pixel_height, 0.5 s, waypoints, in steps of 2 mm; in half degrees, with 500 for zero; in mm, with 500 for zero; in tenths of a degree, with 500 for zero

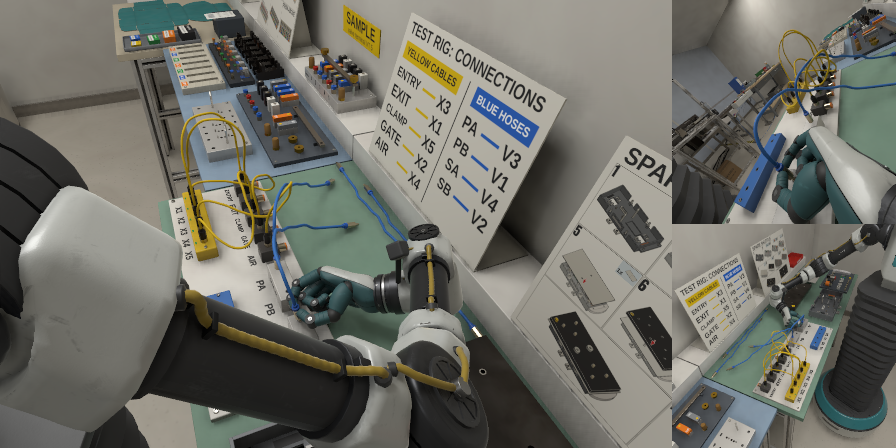R -68 570 465, -82 33 -47, -48 6 87, 0, tips 19 36 106, 19 56 108, 6 45 62, -10 43 56, -22 42 51. Base. Camera 1480, 0 64 77, 100 0 0

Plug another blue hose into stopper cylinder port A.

R294315454500500500500t502521486i505479482r500501500l501499500 B500499500
